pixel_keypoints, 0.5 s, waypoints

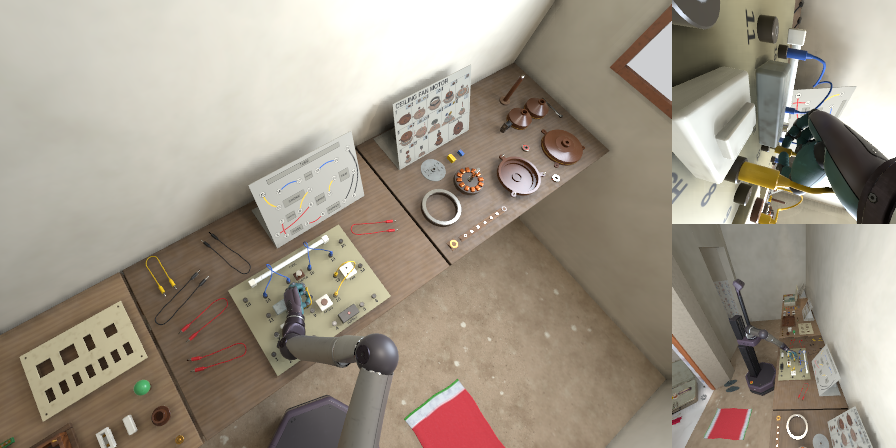R -104 228 1284, 55 -34 77, -67 -72 16, 0, tips 16 35 107, 19 55 109, 6 45 62, -10 43 56, -22 42 51. Base. Camera 1323, 9 -40 -91

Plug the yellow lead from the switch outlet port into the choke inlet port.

R448620501471596501469592500t502510495i502490493m500501500r500500500l500500499 B500500500
